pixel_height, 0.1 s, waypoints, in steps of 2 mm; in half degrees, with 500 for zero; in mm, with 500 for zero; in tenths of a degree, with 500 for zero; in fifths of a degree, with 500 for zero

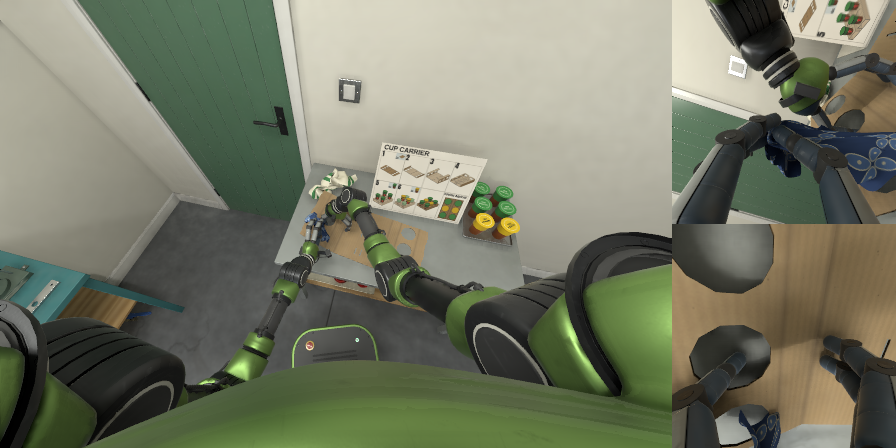R 3 887 508, 4 100 -1, 97 -4 -24, 82, tips 0 -51 146, 12 50 147, -12 47 147. L -66 758 438, 24 -7 97, 23 97 2, 0, tips 0 -3 143, 12 -12 151, -12 -24 145. Base. Head -6 60. Camera 1685, 0 86 50, 100 0 0

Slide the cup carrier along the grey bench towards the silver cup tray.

R336227391499500498505t500495500i500499500m500505501 L318222467509498524500t500479486i500534482m500500500 B500500500 E496495
